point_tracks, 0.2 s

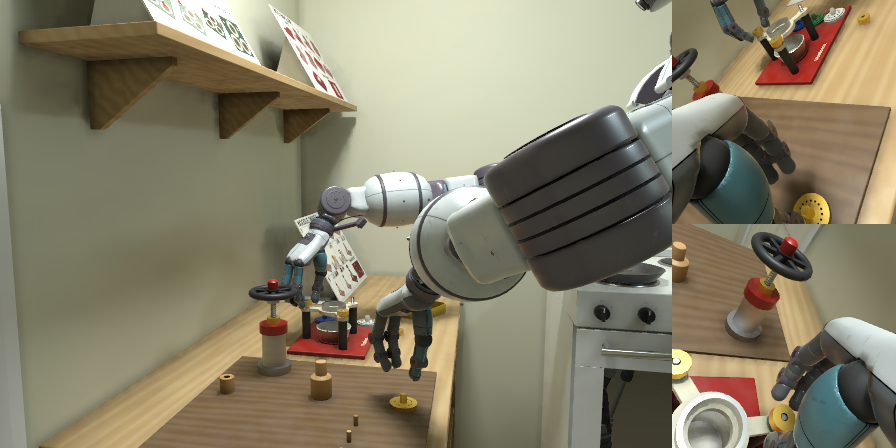R -72 182 1364, 1 99 12, -71 9 -70, 32, tips 21 32 153, 34 84 155, 9 85 154. L 120 253 1000, 0 99 11, 59 9 -80, 40, tips 21 -28 153, 34 -88 154, 9 -88 154. Base. Camera 457, -1 -99 -12
0: (305.1, 249.0, 1.350)
1: (313.5, 295.1, 1.383)
2: (297.6, 299.0, 1.346)
3: (0.021, 0.032, 0.153)
4: (0.034, 0.084, 0.155)
5: (0.009, 0.085, 0.154)
10: (402.6, 298.1, 0.987)
11: (413.4, 368.1, 0.976)
12: (390.6, 358.5, 1.024)
13: (0.021, -0.028, 0.153)
14: (0.034, -0.088, 0.154)
15: (0.009, -0.088, 0.154)
base: (0.000, 0.000, 0.000)

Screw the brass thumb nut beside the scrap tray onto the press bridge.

0: (304.8, 249.0, 1.350)
1: (310.4, 294.6, 1.388)
2: (300.0, 299.5, 1.341)
5: (0.009, 0.086, 0.154)
10: (402.5, 298.2, 0.987)
11: (413.2, 368.1, 0.976)
12: (390.5, 358.5, 1.024)
14: (0.034, -0.087, 0.154)
